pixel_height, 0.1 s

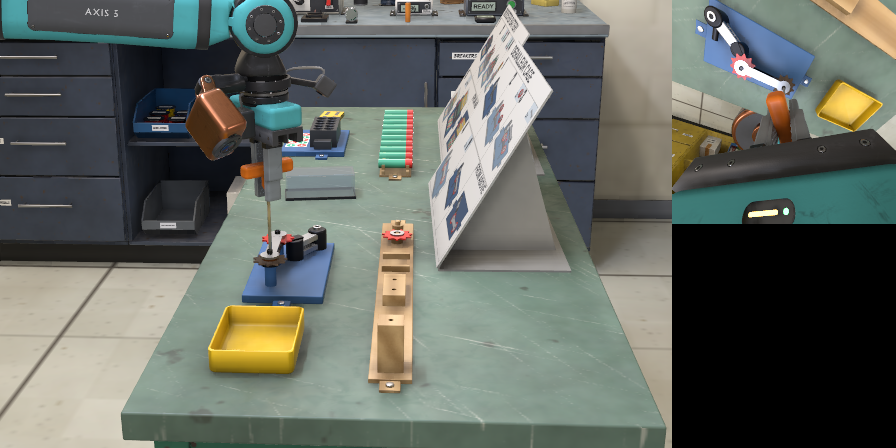R -96 407 1318, 0 100 0, 57 0 -82, 16. Camera 556, 0 33 94, 100 1 0

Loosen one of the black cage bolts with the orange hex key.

R266192144500505500484
